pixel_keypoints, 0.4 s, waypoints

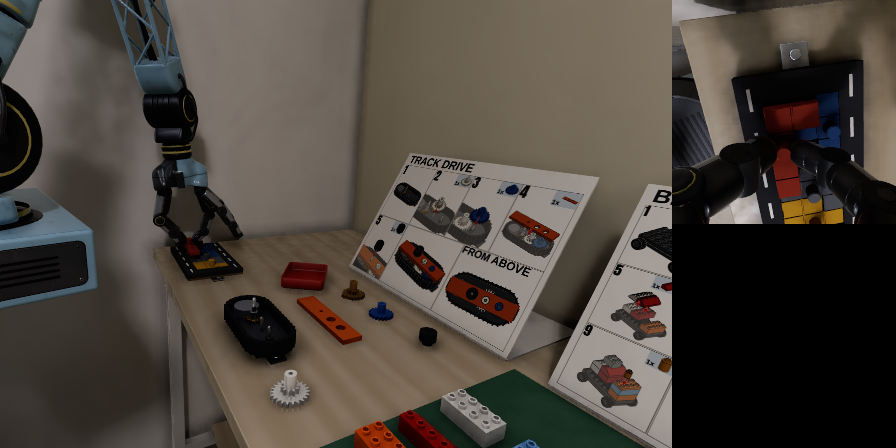R -336 25 920, 3 96 29, 94 -13 32, 9, tips 0 -17 176, 30 105 171, 0 15 179, -30 106 171. Camera 316, 6 -97 -24

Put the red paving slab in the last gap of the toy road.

R347441504348518505358517502t500504499i500500500m500493498r500500500
